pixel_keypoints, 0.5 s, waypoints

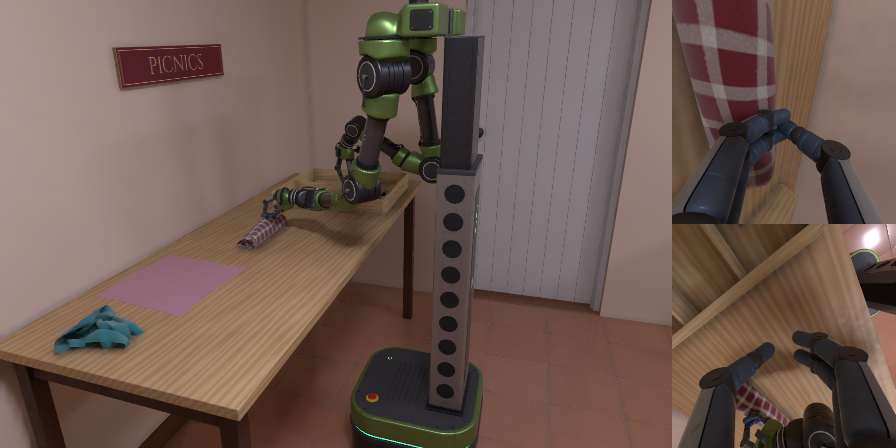R 39 -187 2106, 2 94 34, 66 24 -71, 19, tips 0 -19 146, 12 17 147, -12 18 147. L -288 -43 2048, -74 47 48, -57 -82 -8, 0, tips 0 1 144, 12 -1 145, -12 -1 146. Base. Camera 726, -3 -94 -34

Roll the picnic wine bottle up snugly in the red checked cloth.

R508389500504430502513433498t500500500i500500500m500500500 L443461505t500489494i500507496m500510495 B500500500
